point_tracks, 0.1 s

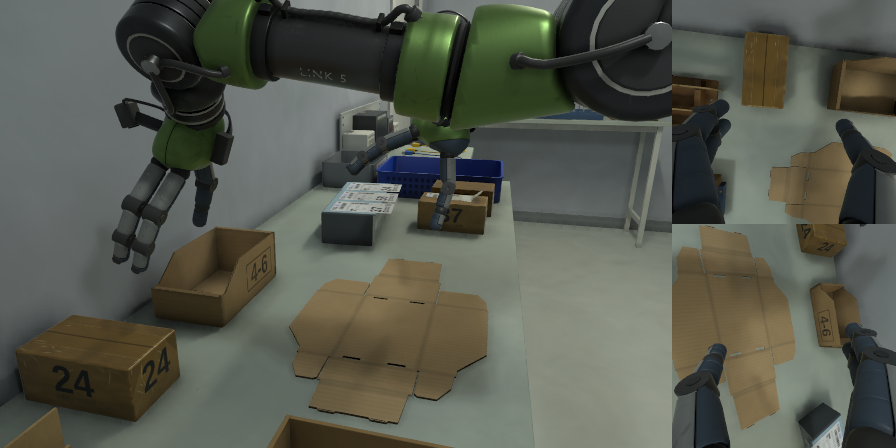R 90 -47 762, -58 82 3, -80 -57 17, 126, tips 0 -75 145, 12 74 147, -12 74 147. L -187 10 577, -32 87 38, 27 -30 92, 118, tips 0 68 146, 12 -67 146, -12 -68 146. Base. Camera 374, -1 -95 -30
0: (442.5, 125.1, 0.759)
1: (436.5, 219.6, 0.750)
2: (355.7, 164.3, 0.775)
3: (0.000, -0.075, 0.145)
4: (0.012, 0.074, 0.147)
5: (-0.012, 0.074, 0.147)
10: (192.3, 131.9, 0.531)
11: (200.3, 214.3, 0.640)
12: (129.8, 253.5, 0.513)
13: (0.000, 0.068, 0.146)
14: (0.012, -0.067, 0.146)
15: (-0.012, -0.068, 0.146)
base: (0.000, 0.000, 0.000)

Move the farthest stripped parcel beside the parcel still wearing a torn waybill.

0: (442.2, 125.3, 0.760)
1: (436.2, 219.6, 0.750)
2: (355.4, 164.4, 0.776)
3: (0.000, -0.075, 0.146)
10: (192.3, 132.0, 0.532)
11: (200.1, 214.4, 0.641)
12: (129.9, 253.1, 0.514)
14: (0.012, -0.066, 0.147)
15: (-0.012, -0.067, 0.146)
base: (-0.005, 0.024, 0.012)
